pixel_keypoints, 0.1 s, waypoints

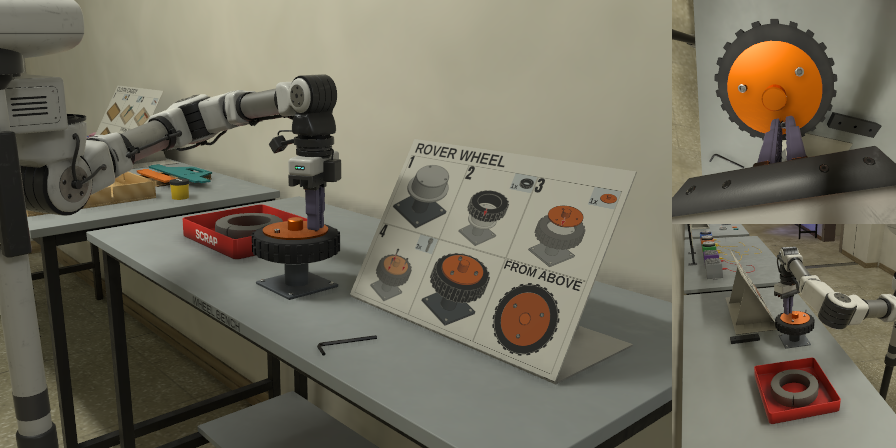R -36 -4 1253, 1 97 25, 41 -23 88, 8. Base. Camera 438, 0 -97 -25

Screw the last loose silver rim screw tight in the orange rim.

R478396500474499498483492503 B500500500
